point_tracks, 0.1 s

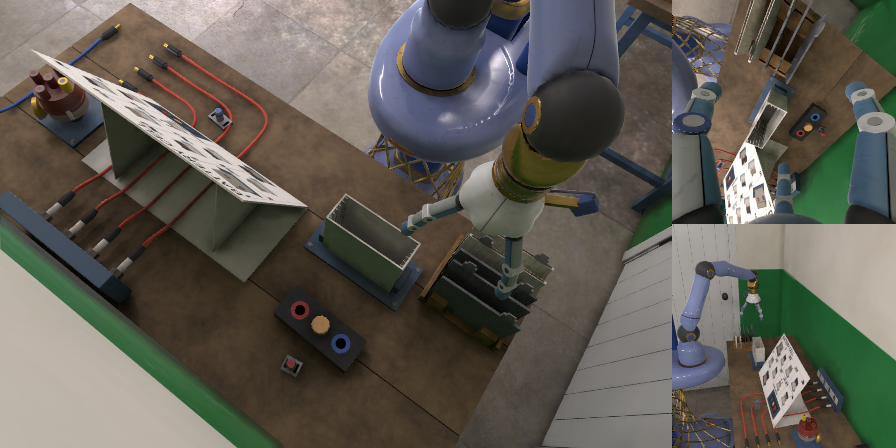R 177 15 612, -7 41 91, -58 72 -37, 142, tips 0 -82 147, 71 41 147, -71 41 147. Base. Camera 1629, 7 -41 -91
0: (506.4, 191.3, 0.503)
1: (497.4, 191.0, 0.642)
2: (438.4, 281.6, 0.582)
3: (0.000, -0.082, 0.147)
4: (0.071, 0.041, 0.147)
5: (-0.071, 0.041, 0.147)
base: (0.000, 0.000, 0.000)

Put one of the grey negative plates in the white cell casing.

0: (506.9, 192.4, 0.504)
1: (497.8, 191.9, 0.643)
2: (439.0, 282.4, 0.583)
3: (0.000, -0.079, 0.147)
4: (0.069, 0.040, 0.147)
5: (-0.069, 0.040, 0.147)
